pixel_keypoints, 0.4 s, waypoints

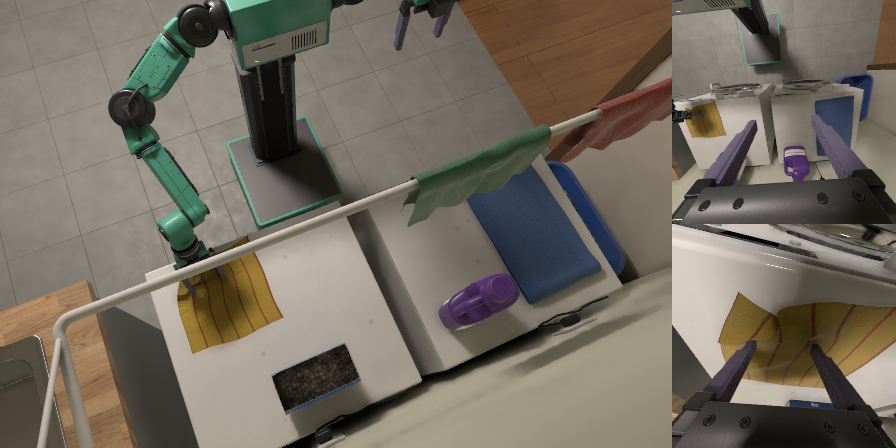R -356 164 1388, 17 68 71, 87 -44 21, 80. L 169 -383 1023, -5 34 94, 92 -36 18, 80. Camera 2245, 6 -34 -94

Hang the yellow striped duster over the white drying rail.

R359555497357610497392582498 L595155500
